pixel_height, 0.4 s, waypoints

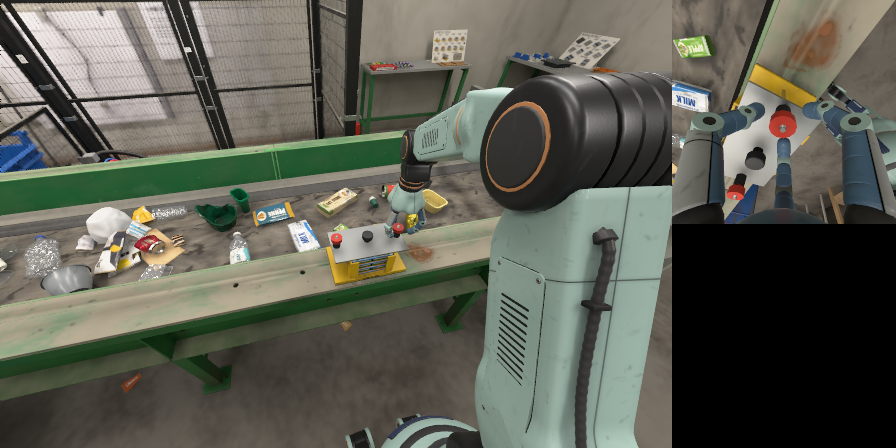R 182 508 488, -1 100 0, 21 0 -98, 50, tips 0 -33 146, 29 16 146, -29 16 146. Base. Camera 639, 0 71 70, 100 0 0

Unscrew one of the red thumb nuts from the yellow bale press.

R398227131500500500478t500511500i490494500m510494500 B500500500
